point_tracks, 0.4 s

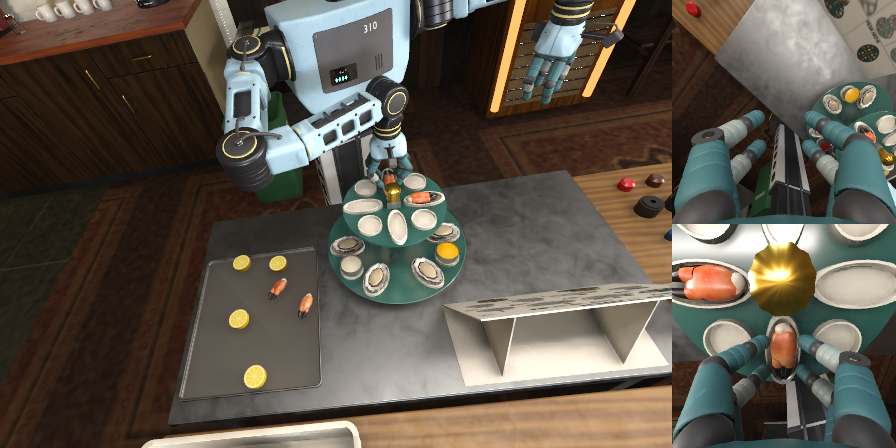R 133 -120 840, 14 63 77, -99 12 9, 28, tips 19 -22 130, 19 22 131, -19 21 131, -19 -22 131. L 435 -284 698, 14 62 77, -65 65 -41, 41, tips 18 29 131, 19 -28 132, -19 -28 131, -19 29 131. Base. Camera 824, -15 -63 -77
0: (386.5, 136.8, 0.748)
1: (397.1, 174.6, 0.838)
2: (378.2, 177.1, 0.842)
3: (0.019, -0.022, 0.130)
4: (0.019, 0.022, 0.131)
5: (-0.019, 0.021, 0.131)
6: (-0.019, -0.022, 0.131)
10: (563.5, 26.4, 0.606)
11: (535.7, 95.0, 0.685)
12: (547.1, 81.1, 0.710)
13: (0.018, 0.029, 0.131)
14: (0.019, -0.028, 0.132)
15: (-0.019, -0.028, 0.131)
16: (-0.019, 0.029, 0.131)
base: (0.000, 0.000, 0.000)

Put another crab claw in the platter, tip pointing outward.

0: (386.5, 136.8, 0.748)
1: (400.2, 174.2, 0.837)
2: (375.2, 177.4, 0.843)
3: (0.019, -0.030, 0.131)
4: (0.019, 0.030, 0.131)
5: (-0.019, 0.030, 0.131)
6: (-0.019, -0.030, 0.131)
10: (563.4, 26.4, 0.605)
11: (535.7, 95.1, 0.685)
12: (547.1, 81.1, 0.710)
16: (-0.019, 0.028, 0.131)
